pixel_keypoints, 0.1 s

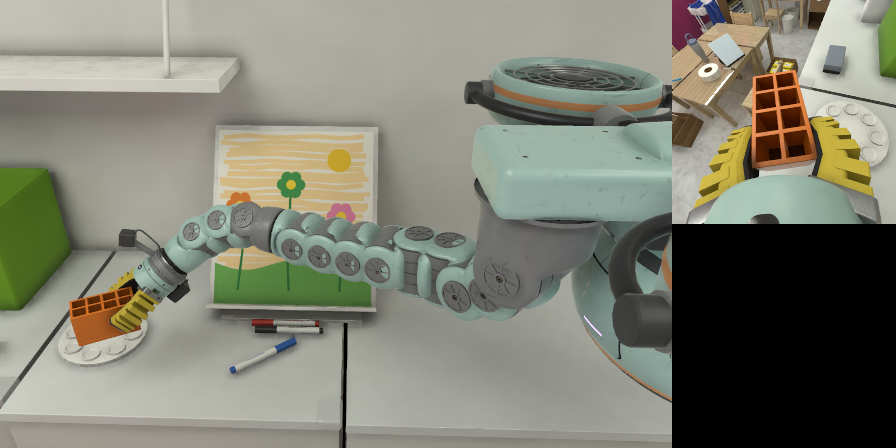R -366 144 882, -76 65 1, -40 -49 78, 50. Camera 723, 0 -87 -49

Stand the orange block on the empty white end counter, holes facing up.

R336538487282624491280592483
